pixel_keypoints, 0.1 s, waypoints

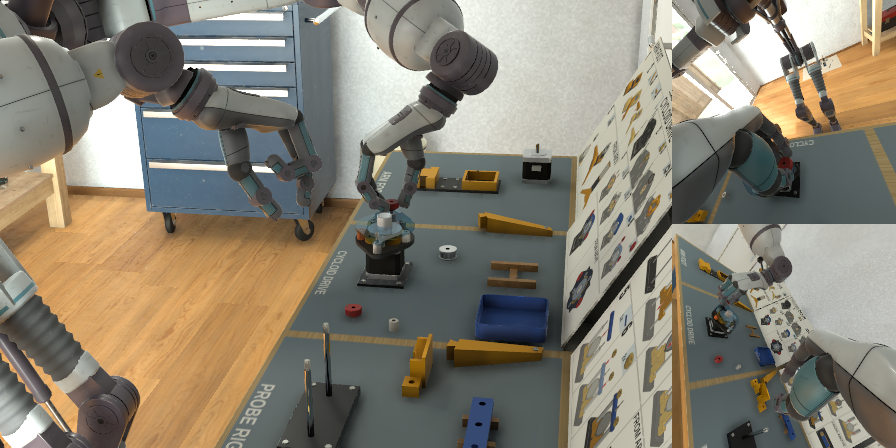R -61 -32 1258, 33 92 22, 85 -39 36, 10, tips 21 36 153, 24 79 155, 9 55 93. L 93 -43 1649, 4 92 39, 98 -12 18, 16, tips 20 -39 153, 34 -76 154, 9 -76 154. Base. Camera 691, -4 -93 -37

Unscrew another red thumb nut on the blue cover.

R417327500442466500460454499t500500500i500500500m500500500 L553357501560458501549462500t503486496i499506498m499505498 B500500500
